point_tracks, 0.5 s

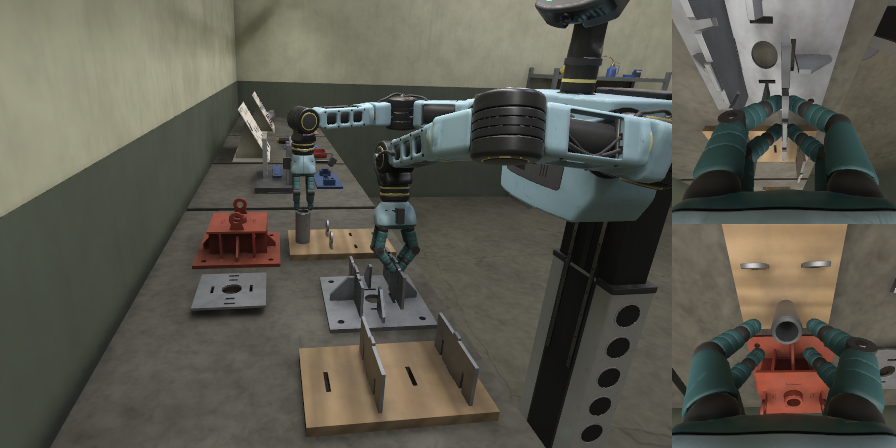R -91 -63 1192, -3 94 35, 12 35 -93, 46, tips 19 -31 131, 19 31 131, -19 31 131, -19 -31 131. L 120 85 895, 1 99 14, 99 -2 13, 0, tips 19 9 130, 19 -7 131, -19 -7 131, -19 9 130. Base. Camera 498, 3 -94 -35
0: (302.1, 157.3, 1.150)
1: (301.4, 196.8, 1.223)
2: (302.6, 204.0, 1.161)
3: (0.019, -0.031, 0.131)
4: (0.019, 0.031, 0.131)
5: (-0.019, 0.031, 0.131)
6: (-0.019, -0.031, 0.131)
10: (393.5, 206.4, 0.879)
11: (397.5, 263.8, 0.897)
12: (388.1, 264.2, 0.894)
13: (0.019, 0.009, 0.130)
14: (0.019, -0.007, 0.131)
15: (-0.019, -0.007, 0.131)
16: (-0.019, 0.009, 0.130)
base: (0.000, 0.000, 0.000)

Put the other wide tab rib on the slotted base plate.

0: (302.3, 157.4, 1.149)
1: (301.4, 196.8, 1.222)
2: (302.7, 204.1, 1.160)
10: (390.3, 211.3, 0.923)
11: (393.7, 265.7, 0.942)
12: (384.8, 266.1, 0.940)
13: (0.019, -0.011, 0.118)
14: (0.019, 0.026, 0.107)
15: (-0.019, 0.024, 0.109)
16: (-0.019, -0.023, 0.109)
